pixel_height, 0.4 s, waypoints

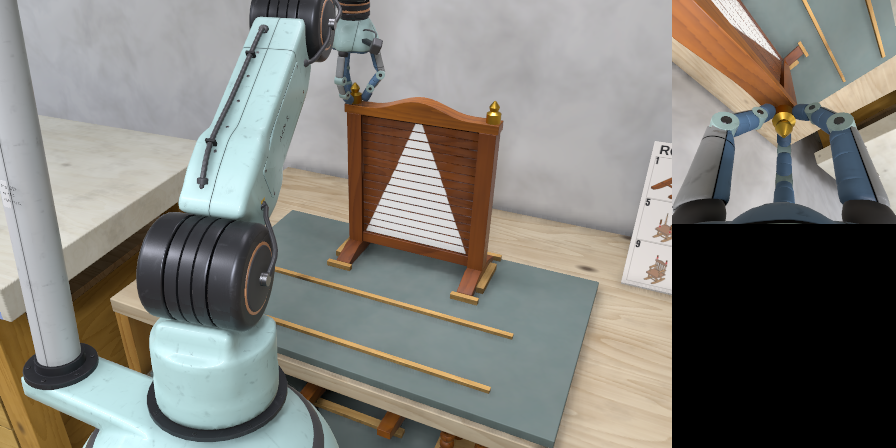R 27 406 1218, 0 100 1, -100 0 10, 23, tips 0 -20 147, 17 10 147, -17 10 147. Base. Camera 787, -1 50 87, 100 3 0

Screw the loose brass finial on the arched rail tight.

R354093381500511500482t500511495i487492493m512493493 B500500500
